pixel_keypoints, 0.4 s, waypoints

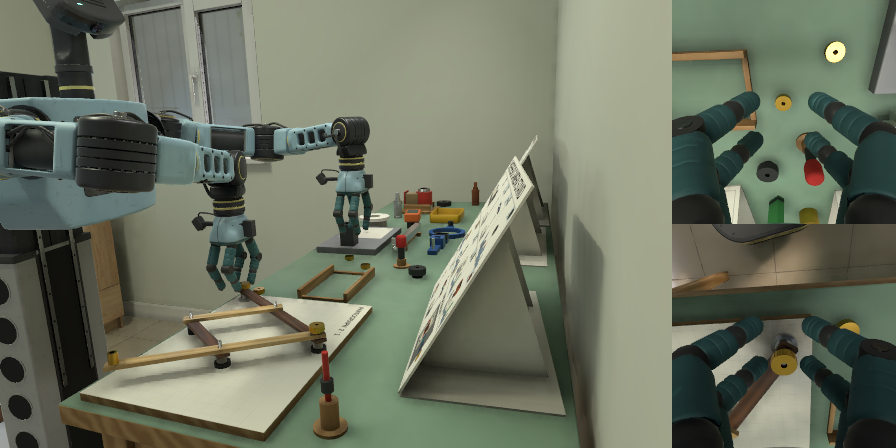R -196 111 952, 5 98 20, 43 -20 88, 28, tips 19 -23 131, 19 21 130, -19 22 130, -19 -22 130. L 43 5 1142, 5 98 20, 42 -20 89, 36, tips 19 26 131, 19 -26 131, -19 -26 131, -19 26 131. Base. Camera 326, -5 -98 -20

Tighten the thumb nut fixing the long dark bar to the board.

R394495500394588504406579496t500505501i500496501m500495501r500505501 L515426500t500500500i500501500m500500500r500501501 B500500500
